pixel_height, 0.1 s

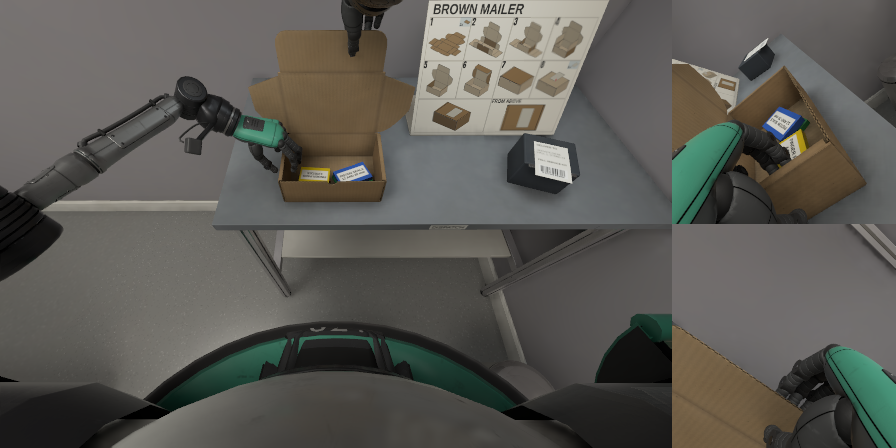R 29 225 505, -1 94 35, -1 -35 94, 23, tips 15 29 124, 21 66 125, 4 67 125, -13 67 122, -28 68 109. L -126 457 421, 24 97 0, -97 24 0, 34, tips 15 -22 124, 24 -71 125, 6 -72 125, -10 -40 66, -22 -40 59. Base. Head 0 57. Camera 515, 0 87 50, 100 0 0

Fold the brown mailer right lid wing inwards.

R352039290500500500498t499500500i500497500m500497500r500496500l500496500 L282166059500500500495t500497500i500503500m500503500r500500500l500500500 B500500500
